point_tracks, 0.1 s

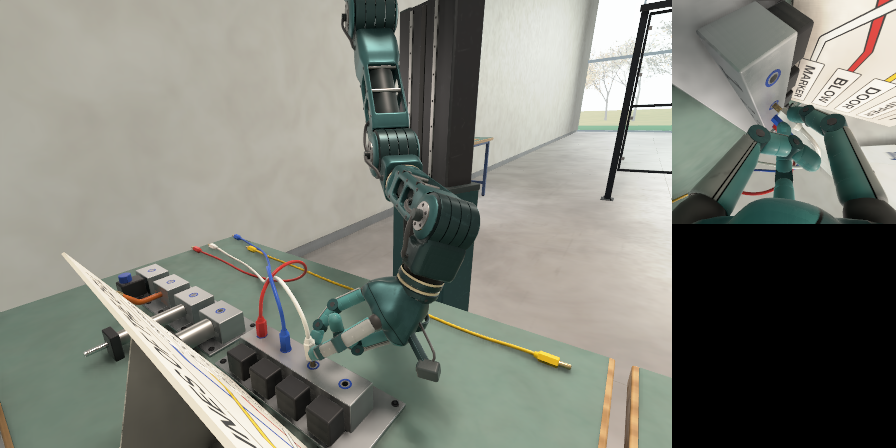R -20 174 479, -84 53 13, -53 -77 -34, 20, tips 0 29 105, 11 7 153, -11 6 152. Base. Camera 387, -4 -95 -30
0: (394.3, 305.0, 0.464)
1: (328.2, 356.5, 0.486)
2: (312.5, 337.9, 0.472)
3: (0.000, 0.029, 0.105)
4: (0.011, 0.007, 0.153)
5: (-0.011, 0.006, 0.152)
base: (0.000, 0.000, 0.000)

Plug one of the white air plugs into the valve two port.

0: (396.2, 306.4, 0.466)
1: (327.6, 354.5, 0.485)
2: (317.6, 342.8, 0.477)
4: (-0.002, -0.001, 0.145)
5: (0.002, -0.001, 0.145)
